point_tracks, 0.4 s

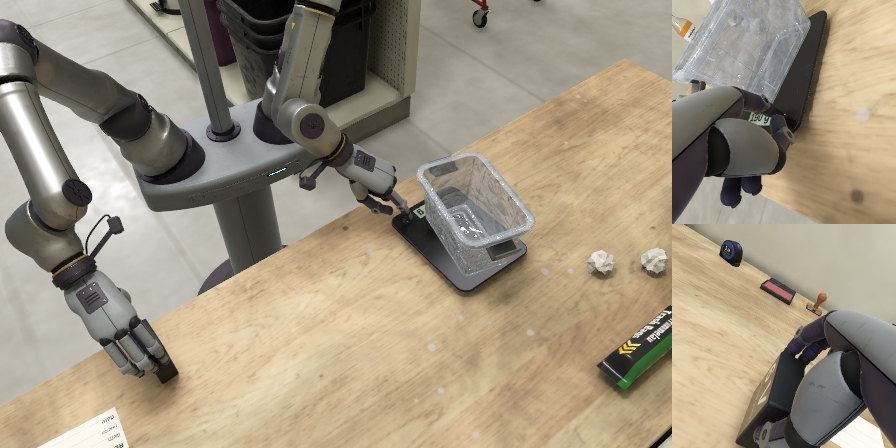R -300 196 912, 29 69 66, 55 45 -71, 65, tips 17 8 137, 26 90 138, 5 90 138, -15 85 134. L 76 -33 1140, 9 52 85, -97 -13 18, 0, tips 36 -86 104, 30 -125 132, 5 -28 83, -11 -25 77. Camera 870, -5 -65 -75
0: (106.3, 300.3, 0.833)
1: (140.0, 329.6, 0.942)
2: (157.0, 361.5, 0.882)
3: (0.017, 0.008, 0.137)
4: (0.026, 0.090, 0.138)
5: (0.005, 0.090, 0.138)
6: (-0.015, 0.085, 0.134)
10: (370.5, 170.4, 1.039)
11: (367.8, 205.7, 1.142)
12: (377.6, 206.9, 1.139)
13: (0.036, -0.086, 0.104)
14: (0.030, -0.125, 0.132)
15: (0.005, -0.028, 0.083)
16: (-0.011, -0.025, 0.077)

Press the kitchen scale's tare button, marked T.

0: (106.4, 300.3, 0.833)
1: (141.5, 332.2, 0.937)
2: (155.5, 358.5, 0.888)
3: (0.019, 0.049, 0.129)
4: (0.024, 0.067, 0.134)
5: (0.004, 0.077, 0.136)
6: (-0.015, 0.084, 0.134)
10: (371.6, 170.0, 1.037)
11: (367.8, 205.0, 1.141)
12: (377.6, 206.4, 1.138)
14: (0.029, -0.124, 0.133)
15: (0.005, -0.028, 0.084)
